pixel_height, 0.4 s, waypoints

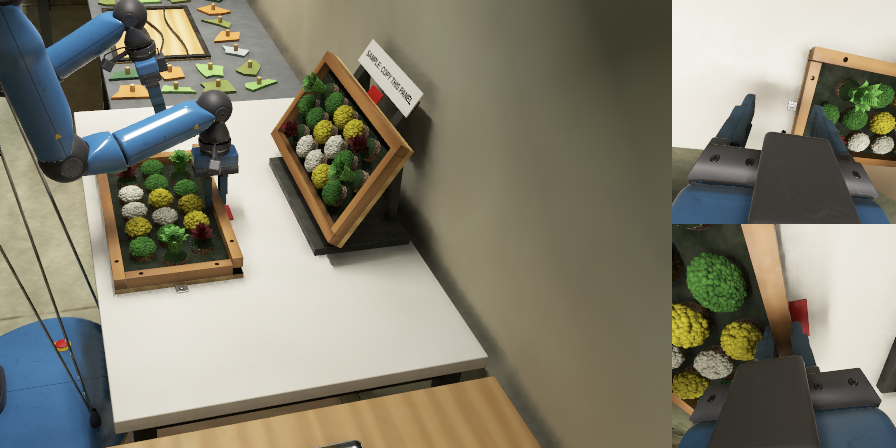R -194 984 1554, 0 100 0, 95 -1 31, 22. L -361 881 1803, 23 97 4, 30 -3 -95, 72. Base. Camera 1027, 4 55 83, 100 -8 0

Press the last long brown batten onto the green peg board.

R214197044499500500488 L158102146498500500500 B500500500
